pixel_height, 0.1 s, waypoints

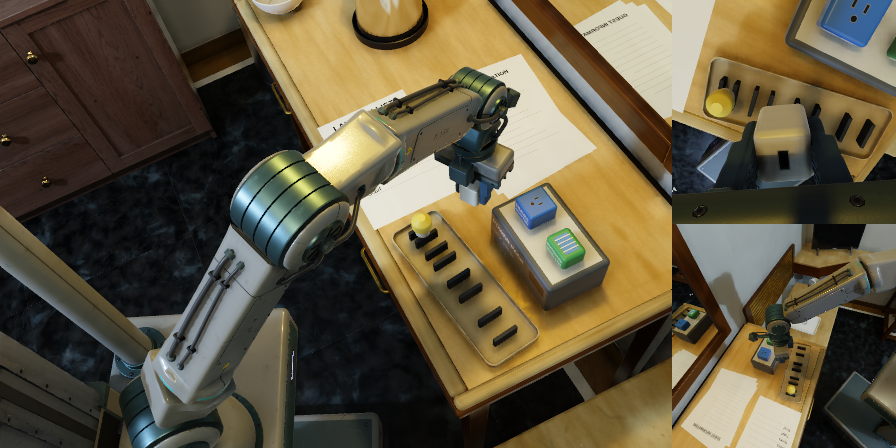R 63 937 605, 0 100 0, 80 0 -60, 34. Camera 1152, -15 85 51, 99 17 0

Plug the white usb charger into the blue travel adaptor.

R480188214500526500466
